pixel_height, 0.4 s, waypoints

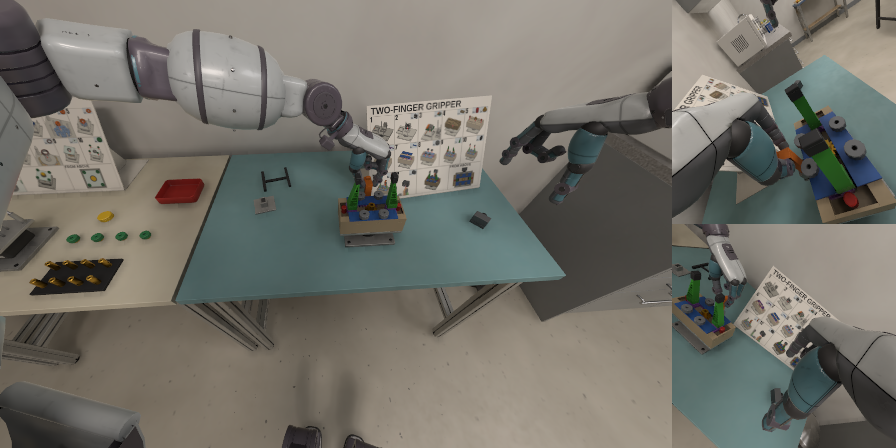R 392 284 363, 1 100 1, -32 -1 95, 71, tips 22 -5 154, 22 119 155, 9 54 93. L 96 417 500, 7 100 1, -99 7 -16, 7, tips 21 -37 153, 24 -74 156, 9 -56 78. Base. Head 11 51. Camera 561, 0 77 63, 100 0 0

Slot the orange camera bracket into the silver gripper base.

R509187197501479502476t500517500i500485500m500500500 L368178152500498501503t500503500i500497500m500500501 B500500500 E499499
